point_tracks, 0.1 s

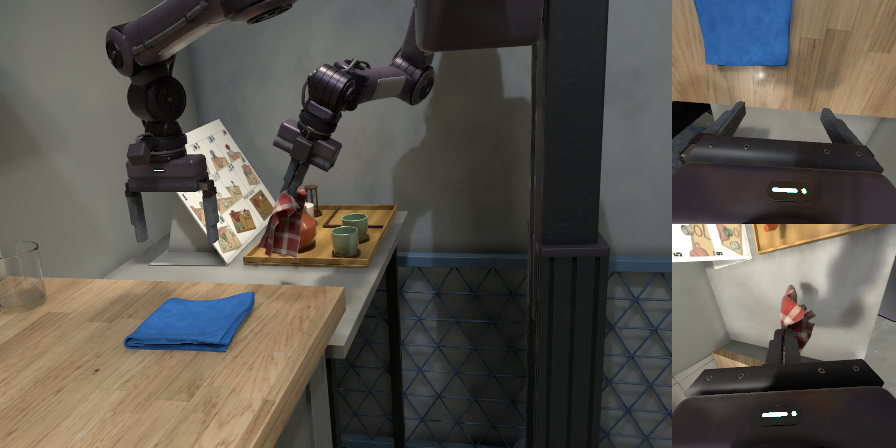R -88 -63 1248, -38 83 39, 89 45 -9, 3. L -246 15 1037, 7 95 30, -97 -1 24, 110. Base. Camera 515, -7 -95 -30
0: (311.9, 132.0, 1.201)
1: (282.5, 186.6, 1.249)
2: (293.4, 192.1, 1.247)
10: (164.6, 156.8, 1.001)
11: (138.0, 232.4, 1.053)
12: (214.5, 233.5, 1.021)
base: (0.000, 0.000, 0.000)

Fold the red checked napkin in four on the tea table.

0: (303.9, 148.7, 1.192)
1: (275.9, 204.2, 1.239)
2: (286.9, 209.3, 1.237)
10: (164.5, 156.9, 1.001)
11: (138.0, 232.5, 1.053)
12: (214.4, 233.6, 1.021)
